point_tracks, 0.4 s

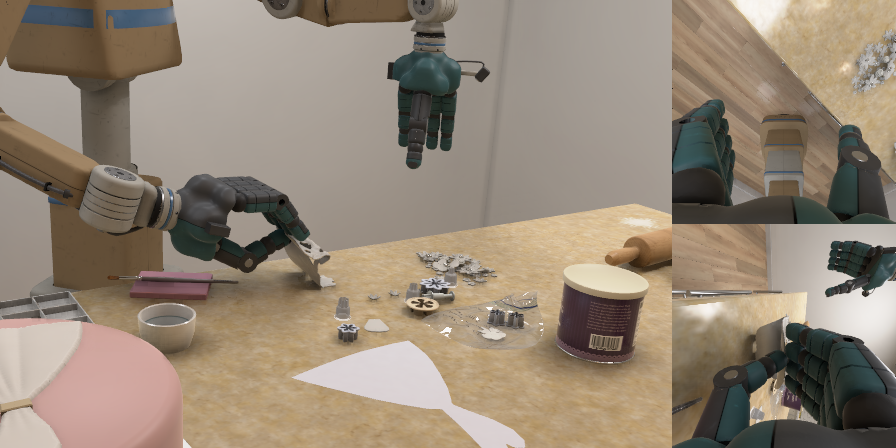R -88 12 1216, 79 17 58, 30 -94 -13, 0, tips 0 -9 177, 43 13 182, 14 13 182, -14 13 182, -43 13 182. L 162 -150 1527, -6 95 30, -21 28 -94, 156, tips 0 97 180, 43 -93 183, 14 -93 183, -14 -93 183, -43 -93 183. Camera 456, 6 -95 -30
0: (207.7, 217.0, 1.146)
1: (275.4, 237.0, 1.217)
2: (279.2, 224.7, 1.215)
3: (0.000, -0.009, 0.177)
4: (0.043, 0.013, 0.182)
5: (0.014, 0.013, 0.182)
6: (-0.014, 0.013, 0.182)
7: (-0.043, 0.013, 0.182)
10: (425.0, 82.0, 1.491)
11: (413.7, 154.1, 1.444)
12: (424.2, 136.6, 1.609)
13: (0.000, 0.097, 0.180)
14: (0.043, -0.093, 0.183)
15: (0.014, -0.093, 0.183)
16: (-0.014, -0.093, 0.183)
17: (-0.043, -0.093, 0.183)

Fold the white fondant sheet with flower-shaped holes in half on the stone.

0: (202.8, 211.4, 1.141)
1: (266.7, 240.7, 1.214)
2: (271.8, 228.7, 1.213)
3: (0.000, -0.007, 0.176)
4: (0.043, 0.012, 0.182)
5: (0.014, 0.011, 0.181)
6: (-0.014, 0.011, 0.181)
7: (-0.043, 0.011, 0.181)
10: (425.4, 82.2, 1.491)
11: (414.2, 154.3, 1.444)
12: (424.6, 136.8, 1.609)
